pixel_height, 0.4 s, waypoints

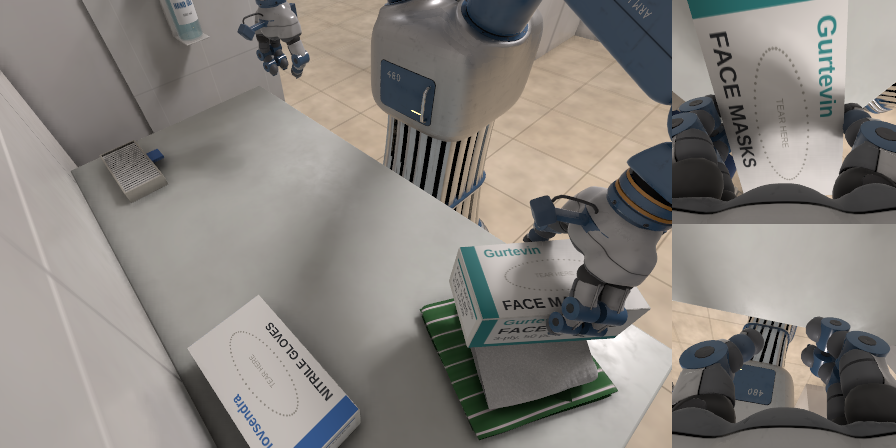R -132 344 752, 5 100 -4, -74 7 67, 35, tips 0 -30 116, 15 28 118, -15 28 117. L 229 376 231, -27 96 0, 3 1 100, 94, tips 0 58 116, 15 -60 118, -16 -58 118. Camera 537, -6 75 66, 100 8 0

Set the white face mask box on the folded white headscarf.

R285063193500500500501t500500500i500500500m500501500 L550293135500500500485t500492501i500509501m500509501
